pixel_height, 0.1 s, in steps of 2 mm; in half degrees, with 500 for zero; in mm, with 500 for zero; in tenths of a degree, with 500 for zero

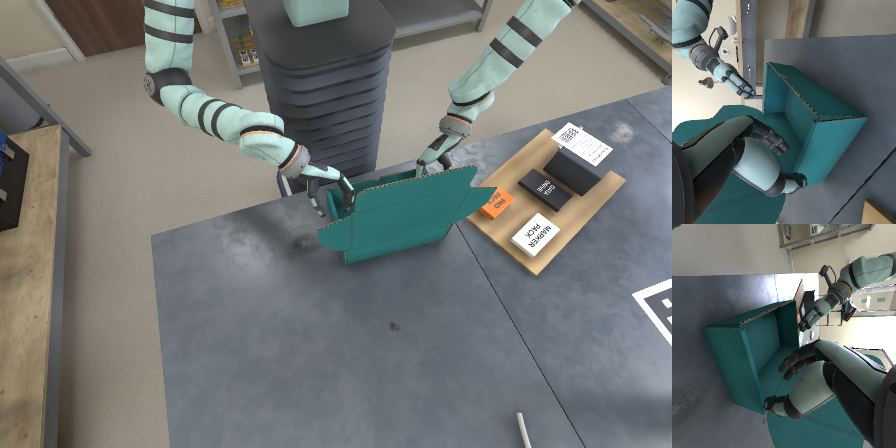R -17 609 365, 18 80 -57, 95 1 32, 35, tips 11 17 104, 17 66 105, 3 63 105. L 208 635 432, 22 78 -58, 93 1 37, 37, tips 13 -14 104, 14 -63 105, 3 -65 105. Base. Camera 1483, -1 88 47, 100 2 0

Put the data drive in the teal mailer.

R328200449503510494506t501496500i501501500m500503500 L439180435502498501533t499517500i503482500m500482500 B500500500
